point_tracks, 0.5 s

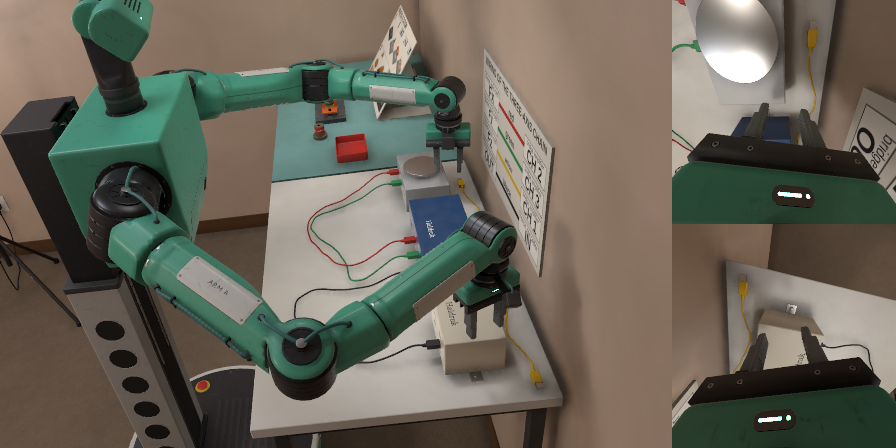R 278 189 1141, 11 81 58, -90 33 -28, 50. L 297 -150 1617, 11 81 58, 98 1 -20, 45. Base. Camera 983, -12 -80 -58
0: (486.0, 275.7, 1.072)
1: (499.5, 317.4, 1.151)
2: (468.3, 331.2, 1.132)
10: (447.2, 125.5, 1.547)
11: (459.8, 166.1, 1.611)
12: (434.9, 166.4, 1.624)
base: (0.000, 0.000, 0.000)

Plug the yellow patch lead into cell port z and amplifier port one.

0: (514.3, 282.0, 1.053)
1: (529.1, 327.5, 1.124)
2: (492.0, 333.8, 1.123)
10: (455.5, 116.7, 1.635)
11: (467.2, 154.2, 1.704)
12: (444.0, 157.0, 1.706)
